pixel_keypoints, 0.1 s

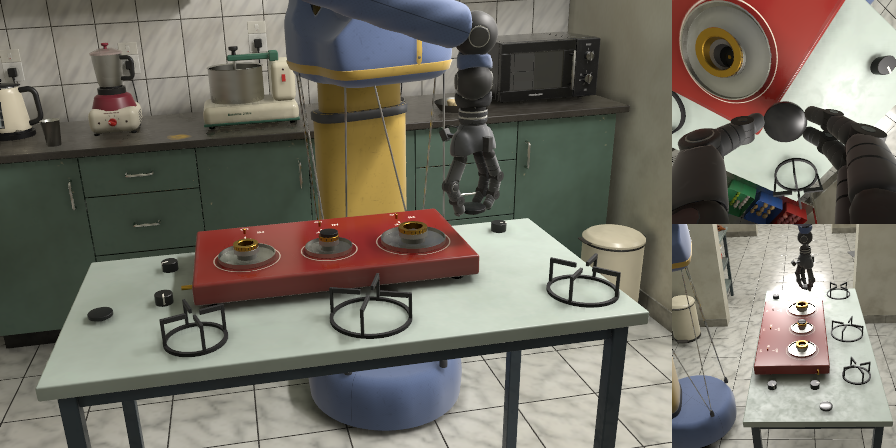R 296 -47 1497, 5 94 34, 79 -25 57, 51, tips 0 -37 176, 15 36 178, -15 37 178. Base. Camera 632, -5 -94 -34

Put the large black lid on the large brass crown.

R618388500608472503627463497t500509498i500494499m500491499 B500500500
